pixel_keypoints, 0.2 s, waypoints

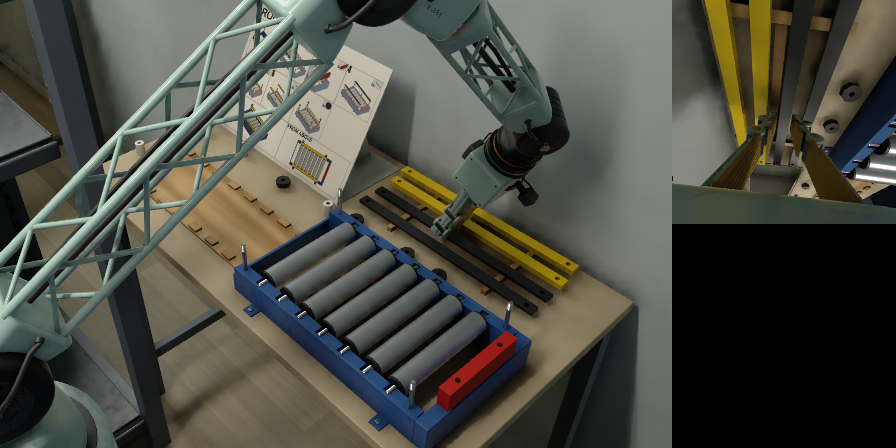R 221 0 1459, -29 48 83, -73 44 -52, 28. Camera 990, 0 -76 -65

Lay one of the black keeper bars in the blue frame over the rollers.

R638452500617493498605505503
